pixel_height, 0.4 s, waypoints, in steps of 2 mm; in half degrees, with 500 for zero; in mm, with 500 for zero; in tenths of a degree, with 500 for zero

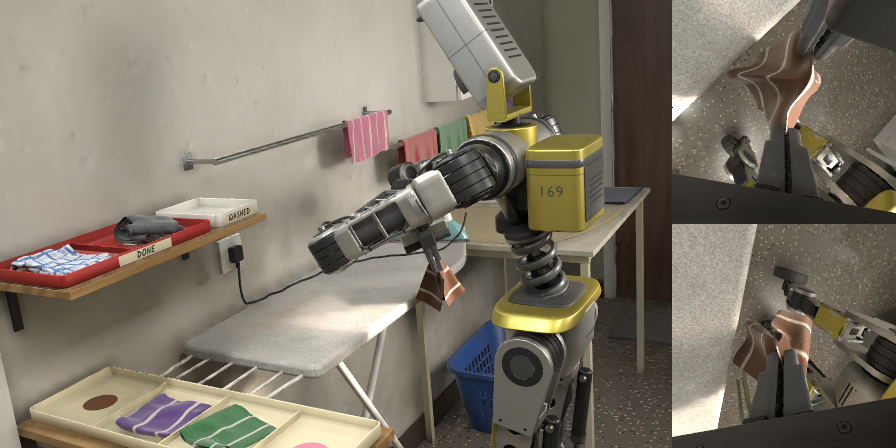R 188 545 1820, 27 94 -22, 96 -27 -1, 3. L 185 547 1733, 28 93 23, 95 -30 4, 2. Base. Camera 1513, -2 24 97, 99 10 0

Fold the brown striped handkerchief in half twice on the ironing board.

R419255484499500494498 L422266483500500489499 B500500500
